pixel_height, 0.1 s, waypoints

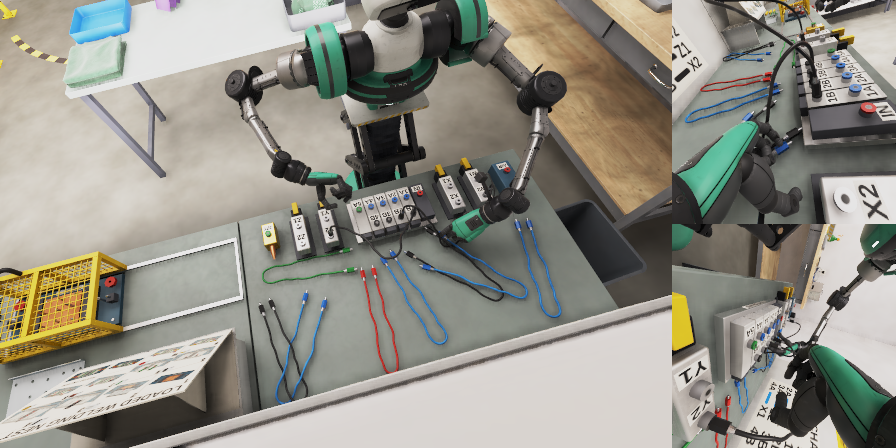R -60 850 493, 44 46 -77, 87 0 50, 11, tips 18 29 106, 17 65 107, 7 43 74, -10 40 66, -21 39 59. L 285 966 465, -14 93 33, 83 -8 56, 45, tips 15 -6 120, 16 -88 121, 6 -44 74, -10 -40 66, -21 -39 59. Base. Camera 992, -8 89 45, 100 9 0

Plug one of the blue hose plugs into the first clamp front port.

R342205142499500499501t500499500i500500500m500500500r500500500l501500499 L450226026501499499498t499498500i500501500m500500499r500499500l500500499 B500499500
